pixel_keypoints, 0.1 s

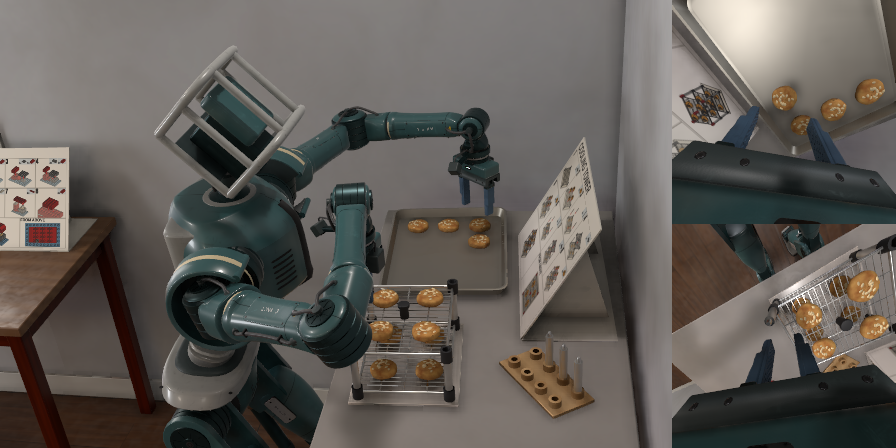R 49 141 1589, 11 87 49, 43 -48 76, 29. L 338 -47 2086, 12 87 49, -58 -34 74, 68. Base. Camera 1127, -11 -87 -49

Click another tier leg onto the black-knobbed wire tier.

R547525501547620501556598501 L637402500627461500652478500 B500500500
